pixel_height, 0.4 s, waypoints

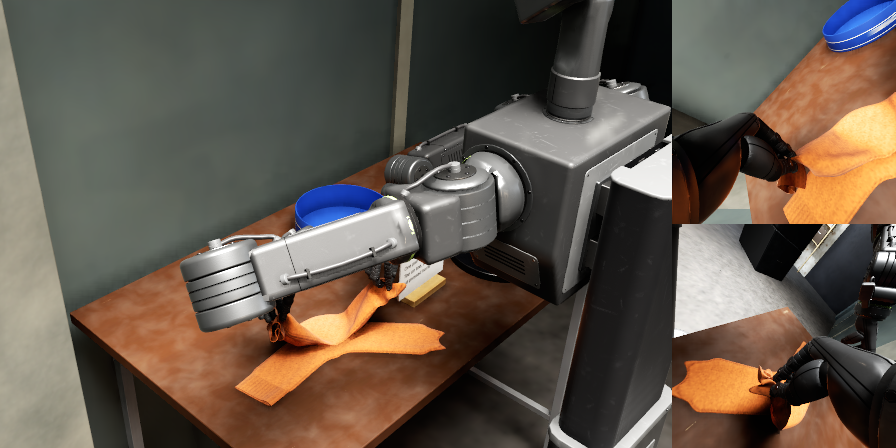R 106 839 1172, 0 100 0, -48 0 -87, 0, tips 14 30 105, 18 43 106, 1 43 106, -11 38 102, -24 40 91. L -87 840 1082, 0 100 0, 64 0 -77, 0, tips 13 -31 105, 18 -42 106, 3 -40 106, -11 -38 103, -23 -40 91. Base. Camera 952, 1 52 85, 100 -1 0

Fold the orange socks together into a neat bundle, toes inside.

R404309066500500500499t504539478i496476487m504489494r500501500l500500500 L276346066500500500500t504462477i496521489m502512492r500500500l500500500 B500500500
